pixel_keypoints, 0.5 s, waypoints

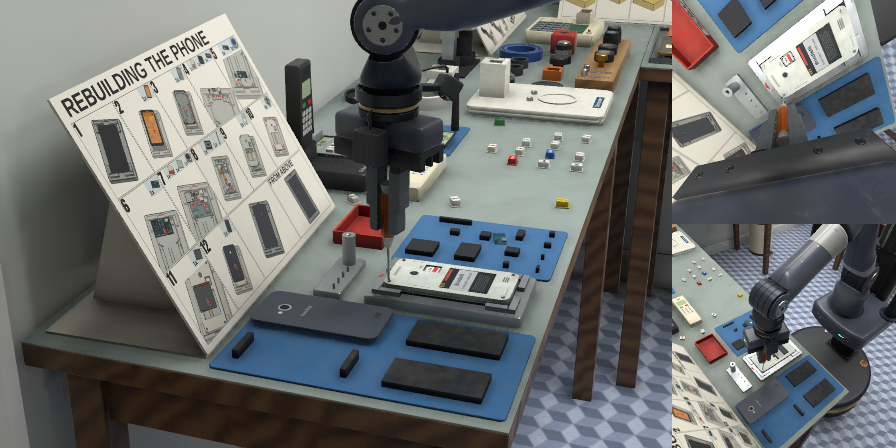R 57 -5 1128, 1 92 39, 80 23 -55, 13. Base. Camera 537, -2 -92 -39

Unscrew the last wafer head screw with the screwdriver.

R555341500547498488562493512 B500500500
